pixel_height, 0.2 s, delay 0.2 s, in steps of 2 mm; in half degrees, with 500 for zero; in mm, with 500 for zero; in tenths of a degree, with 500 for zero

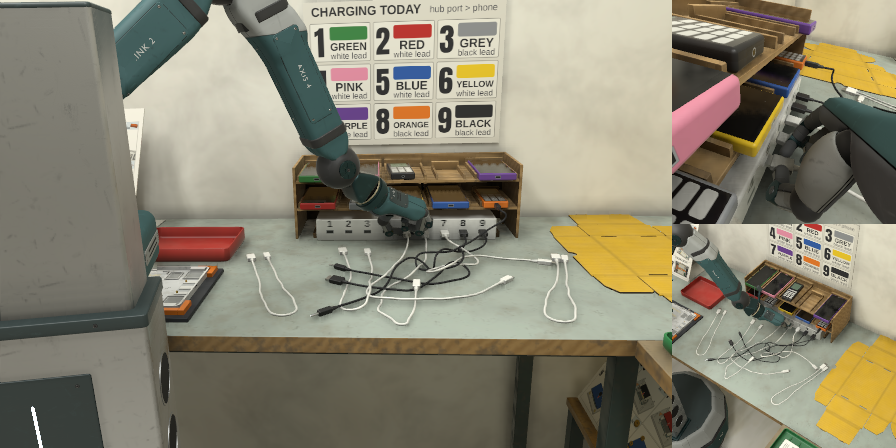R 132 343 1054, 9 85 53, 99 -3 -12, 4, tips 15 33 107, 18 59 109, 6 45 63. Base. Camera 1178, -1 29 96, 100 3 0

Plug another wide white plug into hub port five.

R406234417500499500496t504520488i504481487m500500500 B500500500
